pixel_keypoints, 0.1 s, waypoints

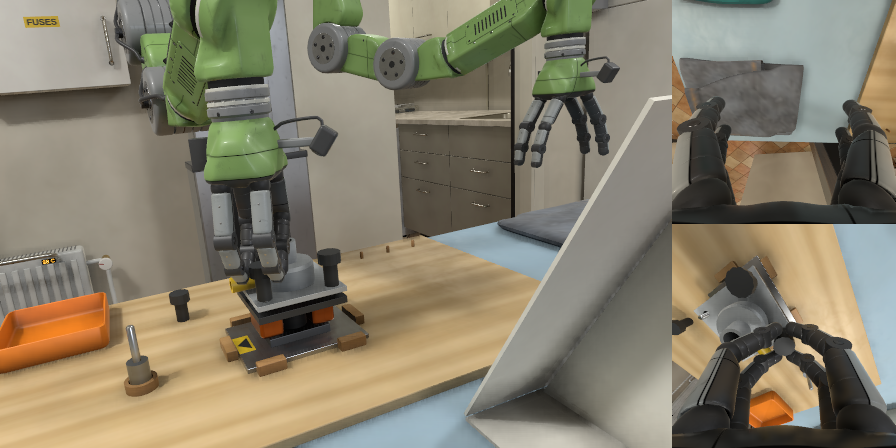R -77 43 513, 9 96 25, -10 26 -96, 2, tips 18 -9 147, 18 10 147, -18 9 147, -18 -10 147. L 376 -119 832, 9 96 25, -91 18 -38, 126, tips 18 74 147, 18 -74 147, -18 -74 147, -18 74 147. Base. Camera 280, -9 -96 -25

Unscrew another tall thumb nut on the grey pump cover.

R409387501427557496423566504t500503500i500497500m500497500r500503500 L725281500690401500755384500 B500500500
